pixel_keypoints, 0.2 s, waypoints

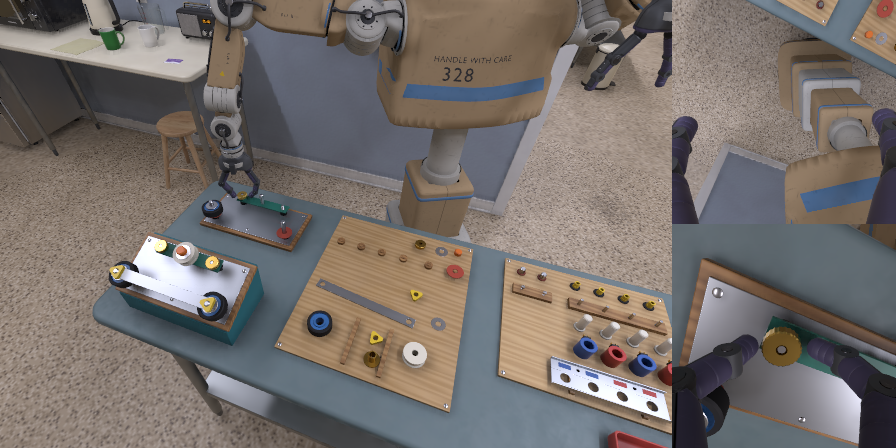R -284 -92 1103, -1 71 71, 100 0 1, 36, tips 0 -27 146, 0 25 146. L 575 -281 717, 0 70 71, -99 8 -8, 126, tips 0 75 146, 0 -74 147. Base. Camera 1653, 0 -70 -71

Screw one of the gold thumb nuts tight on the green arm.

R399405503396454502417453503t500499500i500501500 L825186502 B500500500
